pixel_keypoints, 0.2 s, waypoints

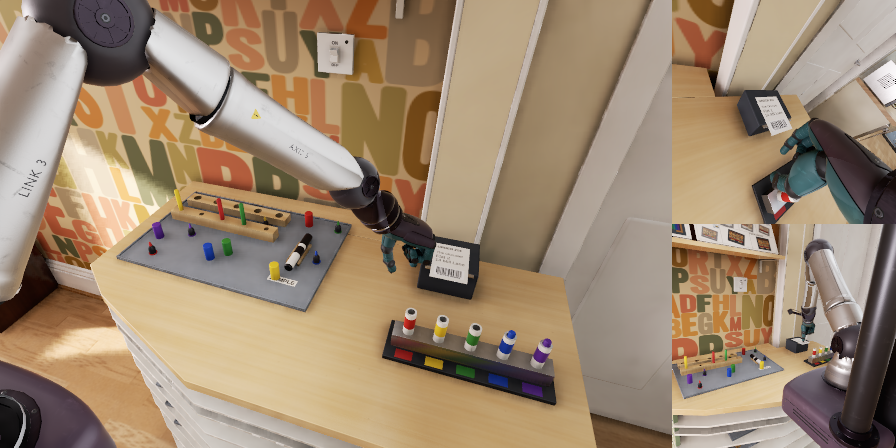R 127 75 741, 0 80 60, 94 -20 27, 17, tips 15 24 124, 15 69 126, 6 44 73, -10 41 65, -22 39 59. Base. Camera 643, 0 -80 -59

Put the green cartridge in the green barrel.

R540461548526542541545533546t500500500i500500500m500500502r500499501l500500501 B500500500
